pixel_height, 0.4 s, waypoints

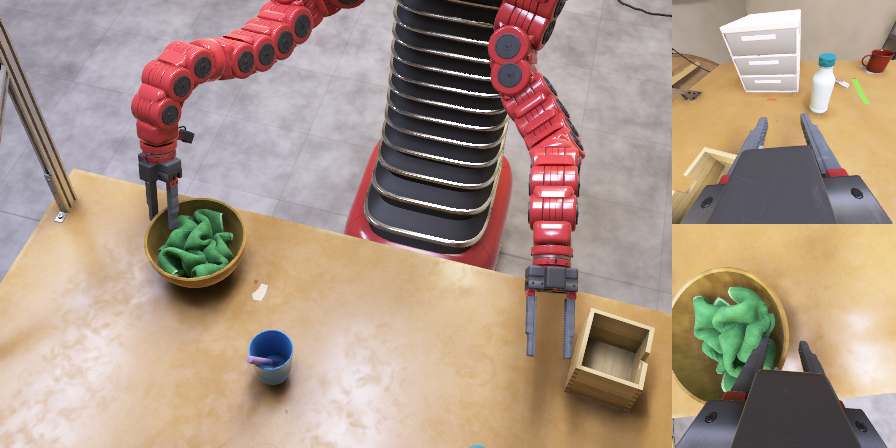R -352 1335 991, -5 91 -42, -81 21 55, 44. L 347 1231 641, -8 42 -90, -100 0 9, 48. Camera 1409, 0 81 59, 100 0 0

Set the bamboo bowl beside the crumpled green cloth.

R163218074500500500456 L548349178502500500500
